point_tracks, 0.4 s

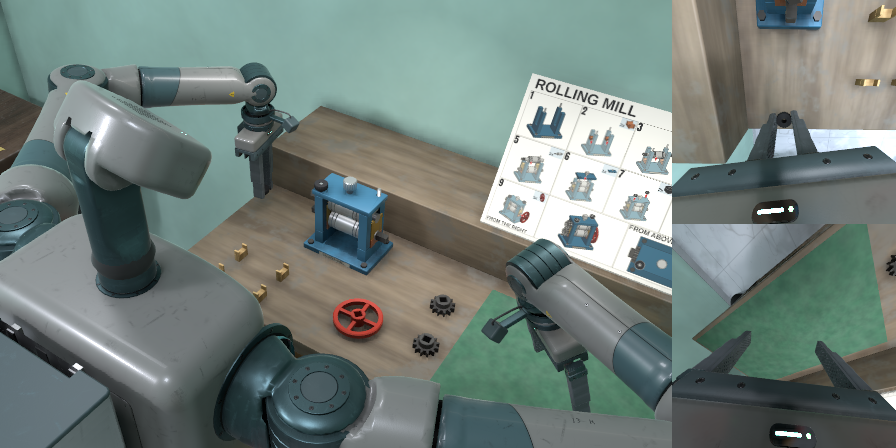R 353 238 1116, 32 67 67, -25 -62 74, 120. L -163 -81 1589, -1 77 64, -41 58 -70, 26. Base. Camera 1008, 1 -77 -64
0: (550.6, 330.5, 1.036)
1: (581.9, 410.7, 1.064)
2: (538.9, 341.0, 1.168)
10: (259.1, 141.8, 1.512)
11: (257.1, 192.7, 1.572)
12: (267.1, 181.5, 1.605)
base: (0.000, 0.000, 0.000)

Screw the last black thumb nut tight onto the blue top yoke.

10: (270.0, 135.3, 1.485)
11: (270.9, 184.2, 1.554)
12: (274.2, 179.1, 1.569)
